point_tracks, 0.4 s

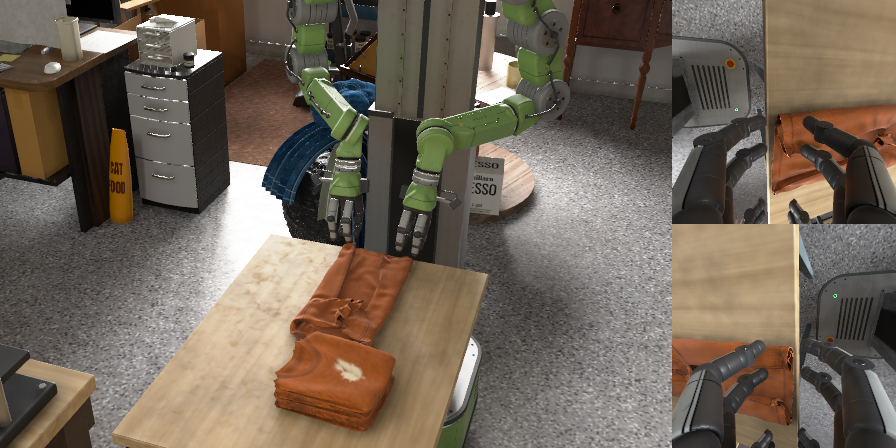R 22 21 1911, -4 97 24, 33 -21 92, 40, tips 18 -28 147, 18 28 147, -18 27 147, -18 -27 147. L 171 48 1862, -20 94 28, -29 22 -93, 39, tips 19 28 146, 18 -27 147, -18 -28 147, -18 28 147. Base. Camera 1024, 1 -86 -50
0: (346.3, 182.2, 1.882)
1: (340.0, 234.7, 1.883)
2: (348.1, 229.2, 1.938)
3: (0.018, -0.028, 0.147)
4: (0.018, 0.028, 0.147)
5: (-0.018, 0.027, 0.147)
6: (-0.018, -0.027, 0.147)
10: (420.7, 194.6, 1.828)
11: (406.4, 247.1, 1.834)
12: (411.6, 240.9, 1.889)
13: (0.019, 0.028, 0.146)
14: (0.018, -0.027, 0.147)
15: (-0.018, -0.028, 0.147)
16: (-0.018, 0.028, 0.147)
base: (0.000, 0.000, 0.000)

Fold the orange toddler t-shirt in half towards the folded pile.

0: (345.9, 182.8, 1.882)
1: (339.5, 235.4, 1.883)
2: (347.7, 229.8, 1.938)
3: (0.018, -0.027, 0.147)
10: (420.5, 194.8, 1.828)
11: (406.2, 247.2, 1.834)
12: (411.3, 241.0, 1.889)
15: (-0.018, -0.027, 0.147)
16: (-0.018, 0.027, 0.146)
